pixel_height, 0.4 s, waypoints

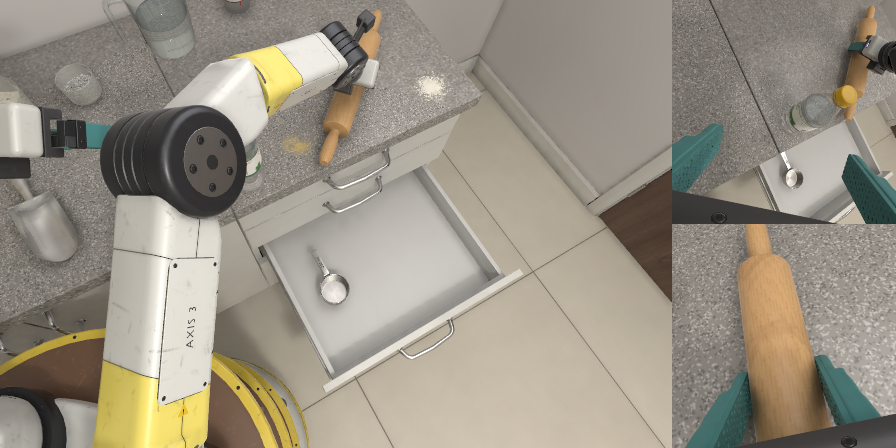R 64 711 630, 17 81 56, 96 -1 -29, 57. L -279 449 289, 32 82 47, 95 -27 -17, 110. Camera 1150, 3 93 37, 100 -3 0

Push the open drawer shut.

R354076439500500500507 L098139701
